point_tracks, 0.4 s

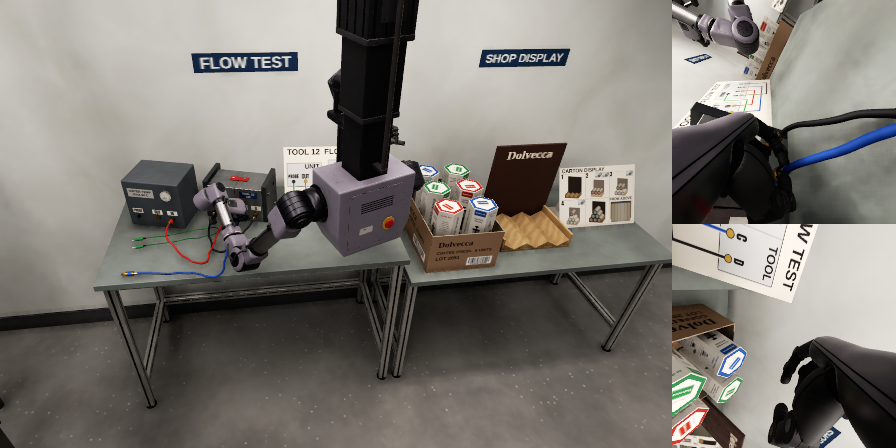R 275 -337 1880, 91 21 35, -26 -36 90, 13, tips 16 27 109, 23 66 110, 5 43 74, -11 40 66, -27 38 60. L -416 -17 1971, -1 45 89, -97 21 -12, 1, tips 15 -33 109, 21 -54 110, 5 -45 63, -12 -43 56, -28 -40 51. Base. Camera 1191, 3 -81 -59
0: (375.8, 133.8, 1.838)
1: (402.8, 142.7, 1.865)
2: (399.6, 141.1, 1.895)
3: (0.016, 0.027, 0.109)
4: (0.023, 0.066, 0.110)
5: (0.005, 0.043, 0.074)
6: (-0.011, 0.040, 0.066)
7: (-0.027, 0.038, 0.060)
10: (234.5, 205.6, 1.864)
11: (237.1, 219.6, 1.970)
12: (241.9, 218.6, 1.973)
13: (0.015, -0.033, 0.109)
14: (0.021, -0.054, 0.110)
15: (0.005, -0.045, 0.063)
16: (-0.012, -0.043, 0.056)
17: (-0.028, -0.040, 0.051)
base: (0.000, 0.000, 0.000)

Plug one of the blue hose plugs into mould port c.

0: (375.8, 133.6, 1.838)
1: (402.8, 142.5, 1.866)
2: (399.7, 140.9, 1.895)
10: (233.8, 206.1, 1.864)
11: (236.7, 220.0, 1.970)
12: (241.2, 219.1, 1.973)
13: (0.016, -0.041, 0.105)
14: (0.020, -0.047, 0.106)
15: (0.005, -0.045, 0.064)
17: (-0.027, -0.040, 0.051)
base: (0.000, 0.000, -0.001)
